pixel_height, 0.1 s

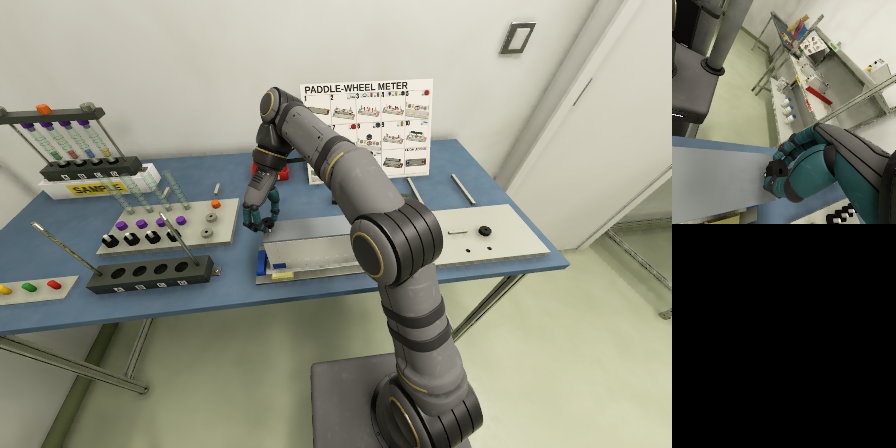R -143 378 357, 0 100 0, -55 0 -83, 21, tips 14 22 104, 20 54 105, 5 57 106. Base. Head -7 47. Camera 529, 0 73 68, 100 0 0

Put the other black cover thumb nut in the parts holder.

R265219159500500500485t498518495i498492498m500490496 B500500500
